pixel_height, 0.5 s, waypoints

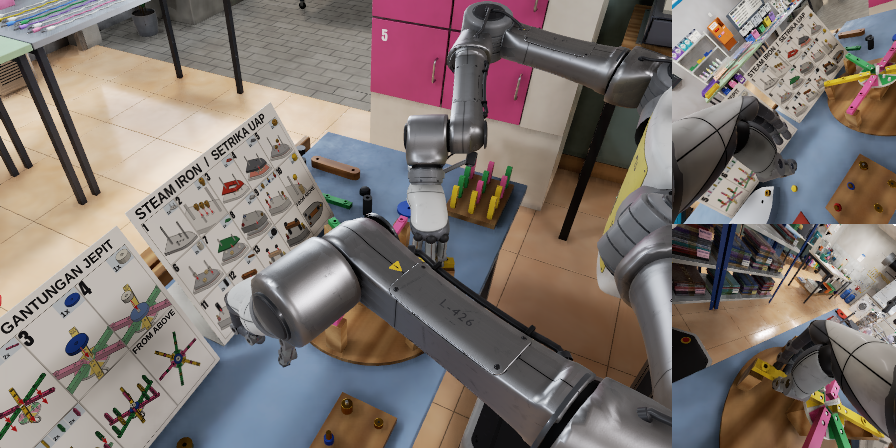R 165 705 704, 0 100 -4, -5 -4 -100, 10, tips 16 34 134, 26 60 136, 7 61 135, -11 47 60. L -91 560 412, 0 100 0, 61 0 -79, 32, tips 15 -27 134, 25 -75 135, 7 -75 135, -11 -44 71. Base. Camera 804, -1 66 76, 100 2 0

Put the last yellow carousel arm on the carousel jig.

R430259099500501500503t500499500i500502500m500502500r500500500 L274343244500500500501t500501500i500501500m500500500r500500500 B500500500
